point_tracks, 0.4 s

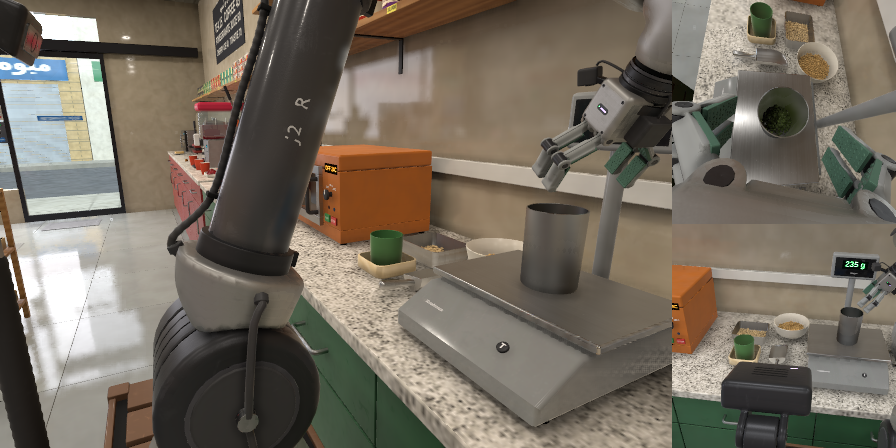R 361 -67 592, -9 66 75, 98 -6 17, 112. Camera 1255, -1 -97 -25
0: (631.2, 106.1, 0.502)
1: (539.2, 179.3, 0.581)
2: (618.1, 175.7, 0.603)

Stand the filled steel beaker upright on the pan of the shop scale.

0: (641.6, 82.5, 0.487)
1: (545.6, 160.9, 0.566)
2: (626.2, 158.0, 0.588)
